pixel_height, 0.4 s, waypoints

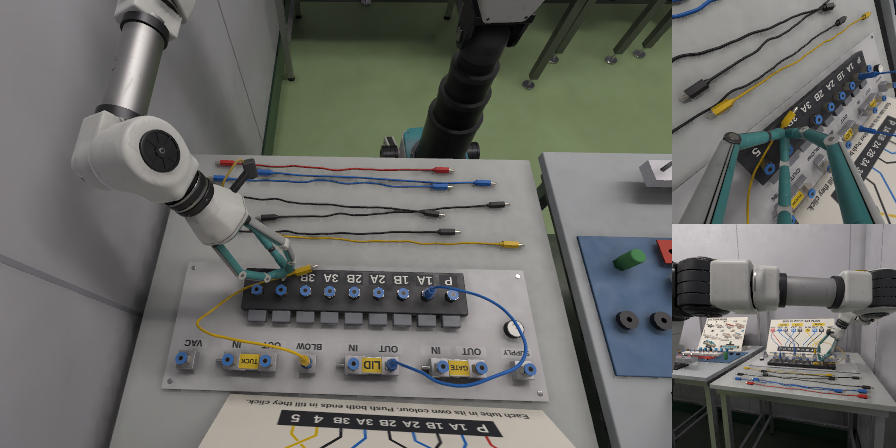R -97 592 202, 44 88 -16, 34 -33 -88, 0, tips 0 -4 200, 3 4 201, -4 4 201. Base. Camera 654, -1 90 43, 100 1 0

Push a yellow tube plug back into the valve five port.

R283265064500500500530t500520491i476484486m526484487 B500500500
